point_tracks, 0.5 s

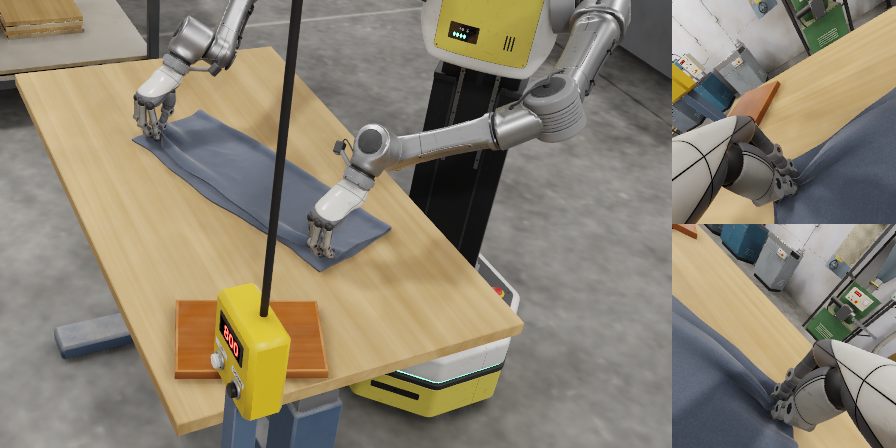R -412 -210 2081, -15 82 56, -64 35 -68, 0, tips 17 41 135, 26 55 136, 9 55 136, -11 51 131. L -29 46 1818, -13 80 58, 65 -38 66, 0, tips 17 -42 135, 27 -55 136, 9 -57 137, -11 -51 132. Camera 1143, 13 -80 -59
0: (157.1, 84.2, 2.014)
1: (158.2, 130.2, 2.088)
2: (151.4, 132.6, 2.074)
3: (0.017, 0.041, 0.135)
4: (0.026, 0.055, 0.136)
5: (0.009, 0.055, 0.136)
6: (-0.011, 0.051, 0.131)
10: (328.0, 197.0, 1.748)
11: (323.7, 244.1, 1.825)
12: (317.1, 248.1, 1.811)
13: (0.017, -0.042, 0.135)
14: (0.027, -0.055, 0.136)
15: (0.009, -0.057, 0.137)
16: (-0.011, -0.051, 0.132)

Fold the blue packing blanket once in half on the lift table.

0: (154.0, 76.7, 1.996)
1: (155.2, 123.4, 2.070)
2: (148.3, 125.8, 2.056)
3: (0.024, 0.090, 0.107)
4: (0.017, 0.027, 0.121)
5: (0.005, 0.041, 0.128)
6: (-0.011, 0.052, 0.132)
10: (327.3, 189.5, 1.731)
11: (322.9, 237.4, 1.807)
12: (316.2, 241.4, 1.794)
13: (0.024, -0.091, 0.107)
14: (0.017, -0.027, 0.121)
15: (0.005, -0.040, 0.128)
